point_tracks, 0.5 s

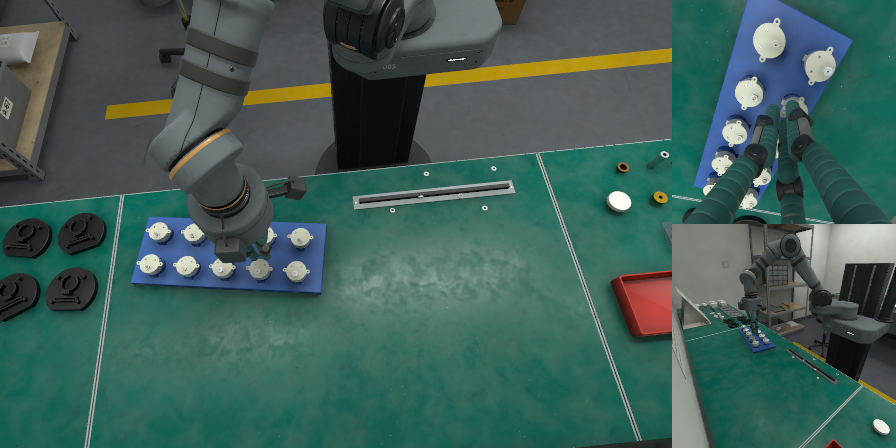R -129 45 694, 5 41 91, 89 39 -22, 9. Base. Camera 1528, -4 -41 -91
0: (240.3, 220.4, 0.585)
1: (251.3, 246.4, 0.698)
2: (265.9, 253.5, 0.691)
base: (0.000, 0.000, 0.000)

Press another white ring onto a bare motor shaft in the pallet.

0: (161.7, 230.7, 0.585)
1: (185.4, 255.7, 0.697)
2: (198.5, 262.3, 0.691)
